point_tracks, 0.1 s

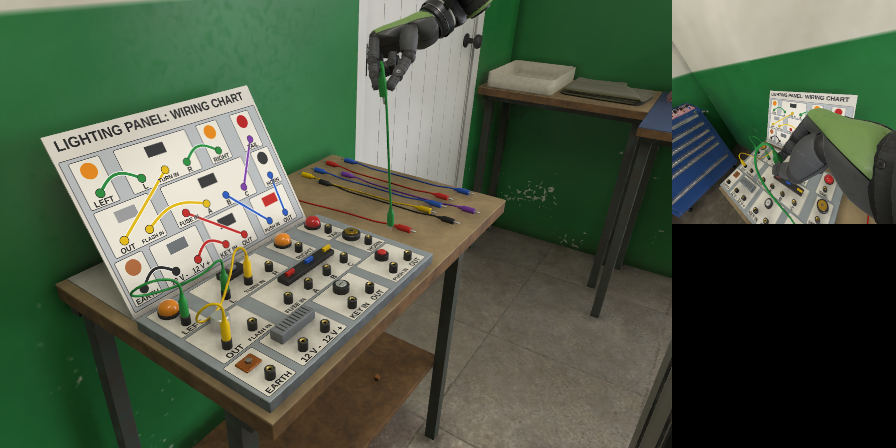R 76 -222 815, -20 93 -30, -96 -13 24, 0, tips 17 36 125, 16 58 127, 7 45 62, -10 43 56. Camera 1332, 1 -88 -47
0: (396.3, 18.8, 0.851)
1: (389.8, 81.8, 0.813)
2: (377.0, 80.9, 0.818)
3: (0.017, 0.036, 0.125)
4: (0.016, 0.058, 0.127)
5: (0.007, 0.045, 0.062)
6: (-0.010, 0.043, 0.056)

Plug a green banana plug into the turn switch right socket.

0: (396.4, 18.6, 0.851)
1: (389.8, 81.6, 0.813)
2: (377.2, 80.7, 0.818)
3: (0.017, 0.048, 0.121)
4: (0.018, 0.045, 0.122)
6: (-0.010, 0.042, 0.057)
